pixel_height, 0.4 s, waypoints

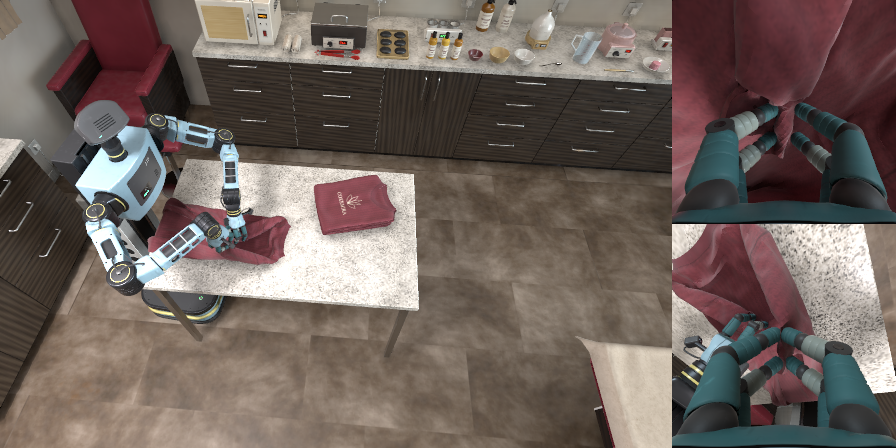R -435 1373 834, 2 97 24, -57 21 -79, 0, tips 19 -9 128, 19 4 128, -19 8 129, -19 -8 129. L -424 1514 946, -3 94 -34, 65 -24 -72, 16, tips 19 18 130, 19 -14 129, -19 -16 130, -19 15 130. Base. Camera 1540, 1 83 56, 100 -1 0

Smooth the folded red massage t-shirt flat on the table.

R223242167t500515492i500477485m500475484r500525485 L236232051500500500540t500513500i500474502m500483502r500516501 B500500500
